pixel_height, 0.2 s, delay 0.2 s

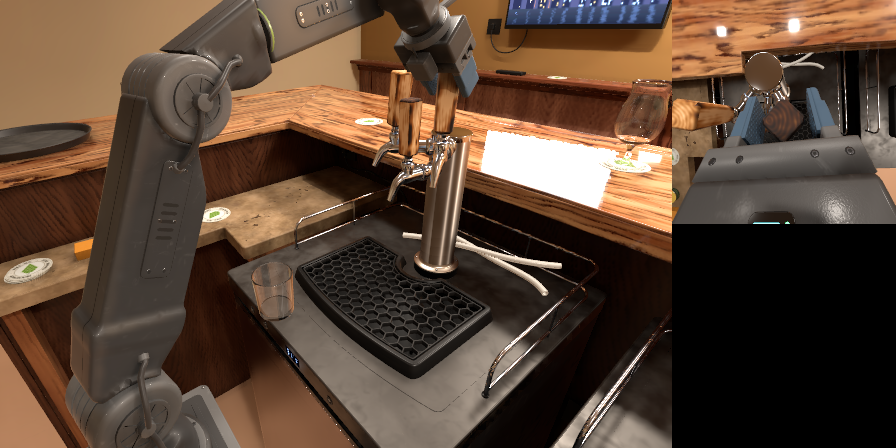R 184 97 640, 53 73 42, 66 -6 -74, 52. Camera 523, -1 48 88, 100 3 0

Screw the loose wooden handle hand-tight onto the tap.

R447082425504435506480
